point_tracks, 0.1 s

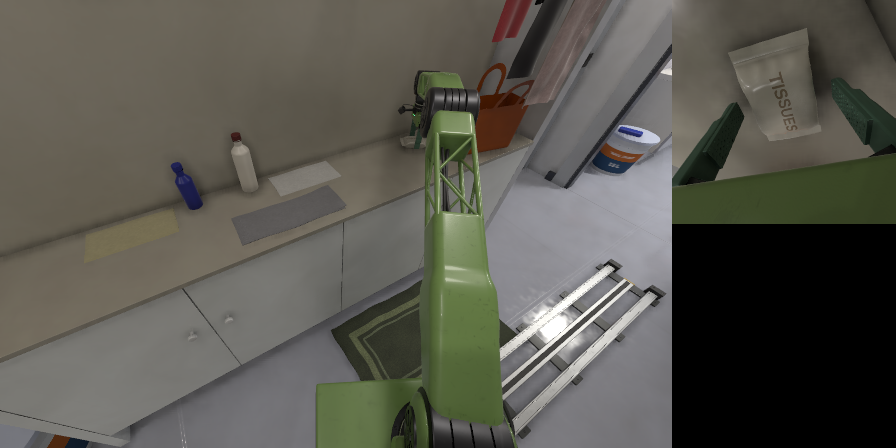R 359 -386 1239, 1 70 72, 2 -72 70, 104. Base. Camera 647, 0 -70 -72
0: (419.3, 112.7, 1.153)
1: (416.2, 145.6, 1.196)
2: (411.2, 132.1, 1.282)
base: (0.000, 0.000, 0.000)

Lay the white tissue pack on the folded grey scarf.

0: (418.8, 115.1, 1.160)
1: (415.8, 147.7, 1.203)
2: (410.8, 134.2, 1.289)
